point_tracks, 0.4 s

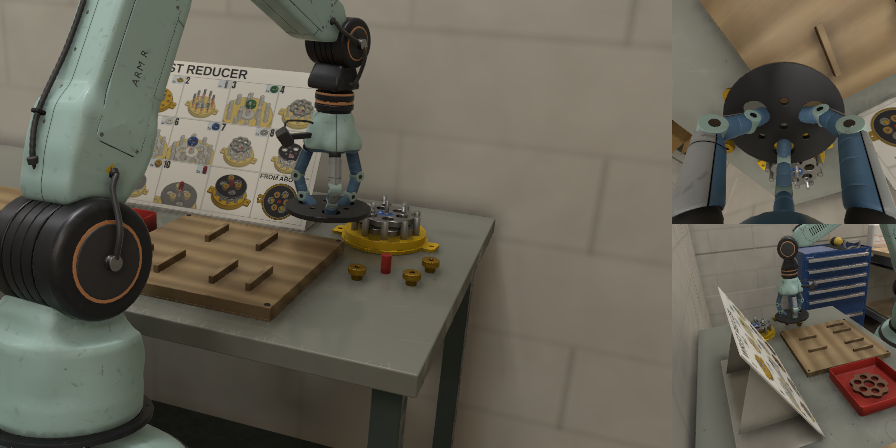R -12 -30 1122, -6 95 30, -14 -31 94, 37, tips 0 -26 145, 23 13 145, -23 13 145. Base. Camera 409, 6 -95 -31
0: (331.7, 128.7, 1.086)
1: (329.7, 209.2, 1.096)
2: (325.0, 199.0, 1.149)
3: (0.000, -0.026, 0.145)
4: (0.023, 0.013, 0.145)
5: (-0.023, 0.013, 0.145)
base: (0.000, 0.000, 0.000)

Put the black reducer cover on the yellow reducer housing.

0: (368.3, 116.7, 1.142)
1: (365.3, 192.1, 1.159)
2: (361.5, 185.3, 1.199)
3: (0.000, -0.004, 0.134)
4: (-0.008, -0.004, 0.126)
5: (0.006, -0.001, 0.129)
